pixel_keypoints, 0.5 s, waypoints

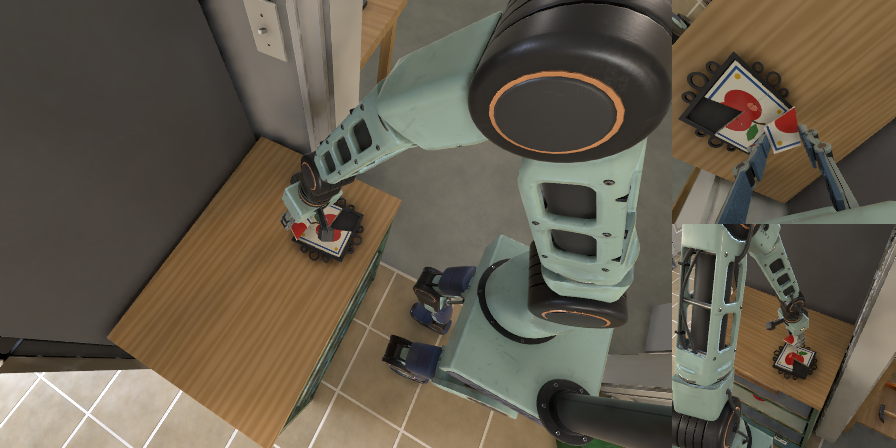R -86 -17 767, -26 24 93, -81 48 -35, 51. Base. Camera 775, -3 -39 -92

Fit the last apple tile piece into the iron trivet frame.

R501451515509486499484476530 B500500500
